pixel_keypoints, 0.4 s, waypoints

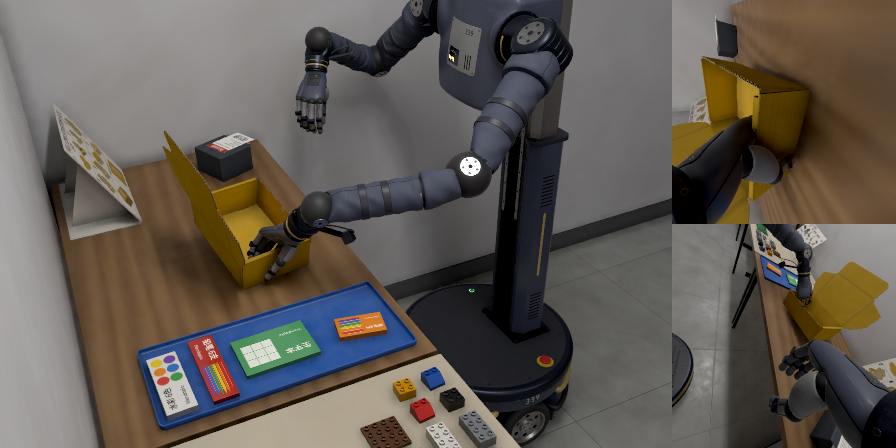R -43 -268 1946, 5 85 52, -20 52 -83, 40, tips 15 19 124, 21 74 126, 4 74 126, -12 75 121, -27 77 109. L -153 111 1587, -49 86 13, 32 32 -89, 2, tips 20 -45 122, 19 -64 124, 4 -59 123, -12 -57 120, -27 -63 109. Base. Camera 1733, -5 -85 -52

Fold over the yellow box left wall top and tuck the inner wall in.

R480287500486342501481358498t500500500m500501500r500500500l500500500 L455504503430576502428573498t497472483i502520493m500503498r500500500l499500500 B500500500
